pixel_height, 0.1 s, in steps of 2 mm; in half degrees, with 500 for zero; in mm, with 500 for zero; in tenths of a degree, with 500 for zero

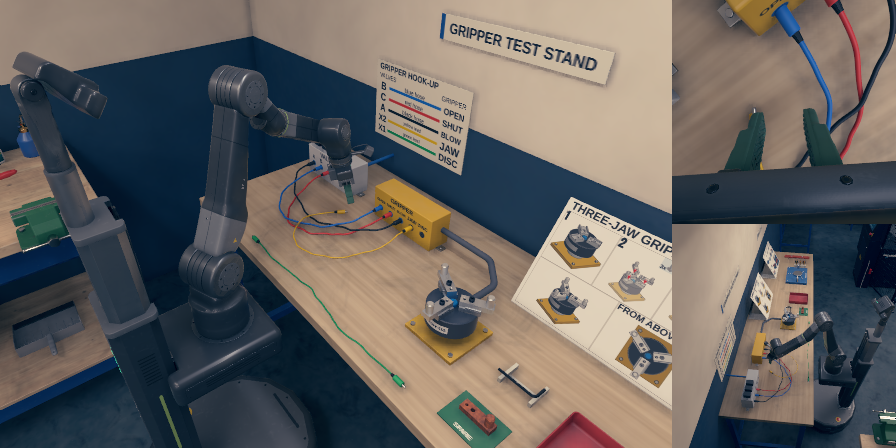R 28 810 1270, 18 98 1, 10 0 -99, 34. Base. Camera 1764, -1 59 81, 100 2 0

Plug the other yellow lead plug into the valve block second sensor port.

R343196468500506498500 B500500500
